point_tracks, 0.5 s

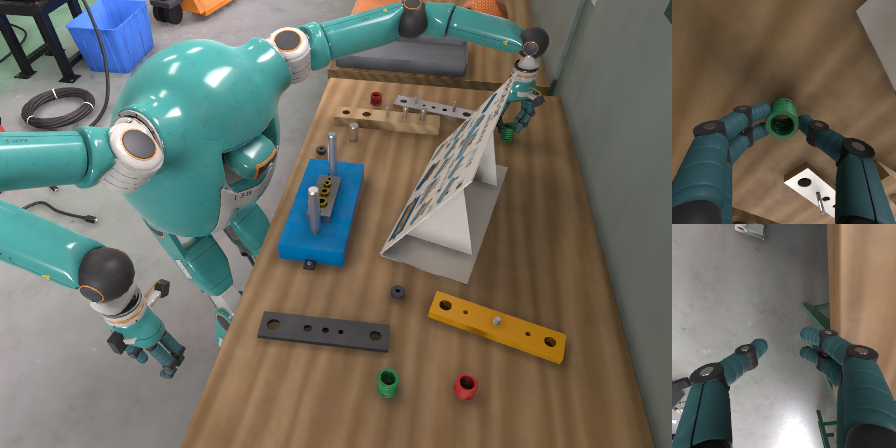R -307 232 803, 1 70 71, 94 23 -24, 35, tips 0 -27 146, 12 25 147, -12 25 146. L 472 -266 1295, 2 71 71, -94 26 -23, 27, tips 0 22 145, 12 -22 146, -12 -22 146. Base. Camera 784, -1 -70 -71
0: (131.5, 320.6, 0.718)
1: (140.1, 355.1, 0.810)
2: (167.9, 364.8, 0.797)
3: (0.000, -0.027, 0.146)
4: (0.012, 0.025, 0.147)
5: (-0.012, 0.025, 0.146)
10: (519.3, 85.7, 1.210)
11: (500.6, 127.5, 1.289)
12: (515.3, 123.9, 1.300)
13: (0.000, 0.022, 0.145)
14: (0.012, -0.022, 0.146)
15: (-0.012, -0.022, 0.146)
base: (0.000, 0.000, 0.000)

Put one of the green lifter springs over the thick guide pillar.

0: (131.4, 320.6, 0.718)
1: (140.0, 355.2, 0.810)
2: (167.8, 364.9, 0.797)
4: (0.012, 0.026, 0.147)
10: (526.4, 53.4, 1.148)
11: (508.7, 98.9, 1.229)
12: (519.1, 96.5, 1.236)
13: (0.000, 0.010, 0.141)
14: (0.012, -0.012, 0.144)
15: (-0.012, -0.014, 0.144)
